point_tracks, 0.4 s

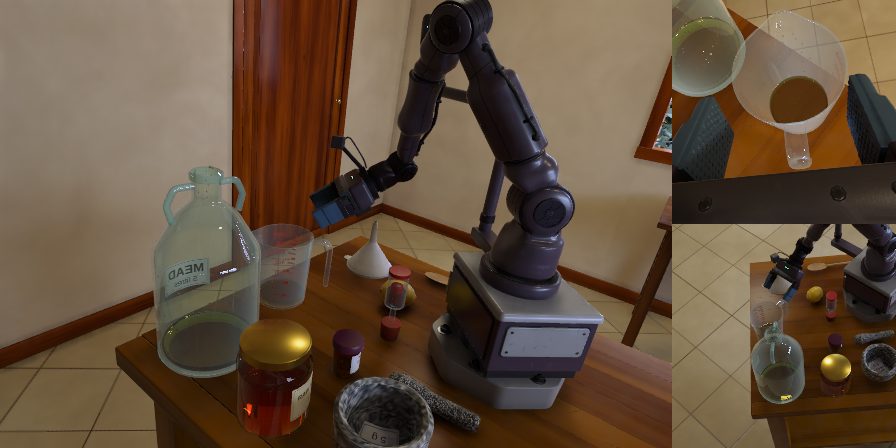R -32 -30 895, -88 46 10, -10 -40 91, 82. Camera 532, 9 -92 -39
0: (372.6, 179.8, 0.882)
1: (320.8, 217.8, 0.848)
2: (317.4, 199.0, 0.941)

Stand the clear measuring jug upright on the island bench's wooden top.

0: (362.6, 143.5, 0.852)
1: (311.3, 186.7, 0.817)
2: (308.6, 168.9, 0.919)
